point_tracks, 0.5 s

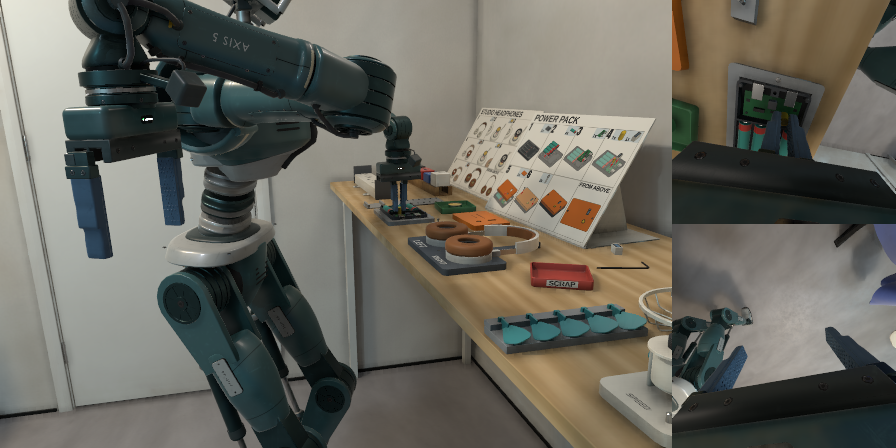R -196 4 532, 4 97 24, -27 25 -93, 110. L 171 -48 1431, 5 97 24, -98 9 -16, 10. Base. Camera 1200, -4 -97 -24
0: (122.4, 104.6, 0.502)
1: (175.3, 212.2, 0.592)
2: (94.3, 245.5, 0.471)
10: (397.2, 161.0, 1.402)
11: (392.8, 205.7, 1.429)
12: (403.6, 204.7, 1.434)
base: (0.000, 0.000, 0.000)

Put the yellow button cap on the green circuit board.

0: (122.6, 104.1, 0.502)
1: (175.5, 211.8, 0.592)
2: (94.5, 244.9, 0.471)
10: (398.0, 162.0, 1.405)
11: (395.1, 206.4, 1.433)
12: (402.2, 205.8, 1.436)
